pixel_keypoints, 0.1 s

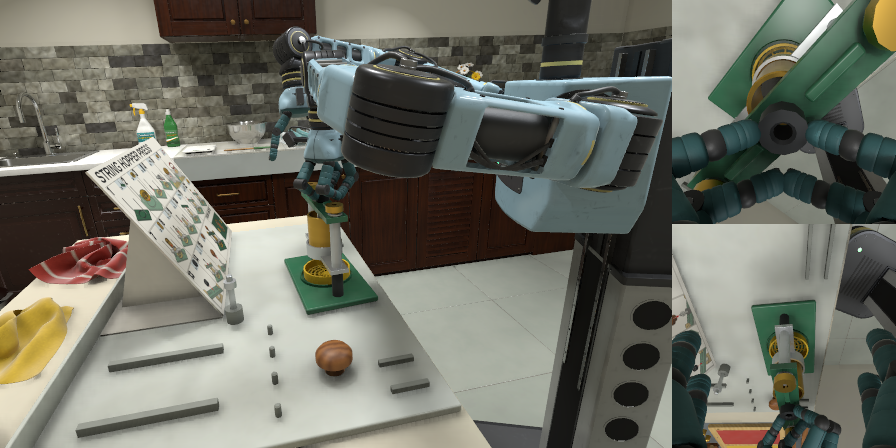R -72 -158 850, 9 99 9, 98 -11 18, 112, tips 18 -66 131, 19 66 131, -19 66 131, -19 -66 131. L -10 -37 703, 4 94 34, 52 -31 80, 25, tips 19 20 109, 19 -21 108, -19 -6 108, -19 6 107. Base. Camera 377, -4 -94 -34

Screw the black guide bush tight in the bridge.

R461308500436395500495388500t500500500i500500500m500500500r500500500 L489366494498465484487471506t500496498i500507495m500504497r500496497
